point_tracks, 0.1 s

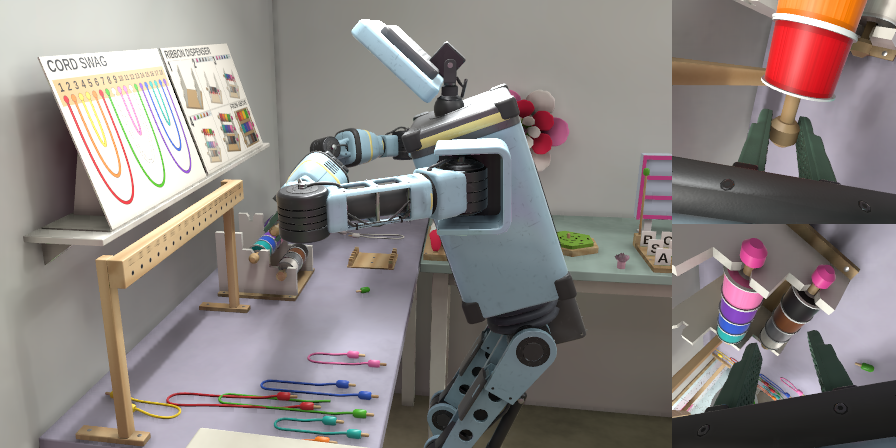R -93 -31 1870, -29 91 -28, 73 40 55, 46. L -149 18 1570, -63 67 39, 75 66 9, 24. Base. Camera 685, -2 -96 -29
0: (315.3, 174.9, 1.904)
1: (294.0, 207.6, 1.852)
2: (311.3, 217.0, 1.888)
10: (303.9, 196.6, 1.523)
11: (280.0, 236.6, 1.572)
12: (266.2, 224.6, 1.568)
base: (0.000, 0.000, 0.000)

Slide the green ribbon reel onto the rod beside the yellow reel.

0: (318.1, 176.2, 1.913)
1: (297.1, 212.1, 1.887)
2: (312.4, 217.6, 1.934)
10: (307.0, 193.7, 1.550)
11: (280.0, 229.6, 1.599)
12: (273.8, 224.3, 1.597)
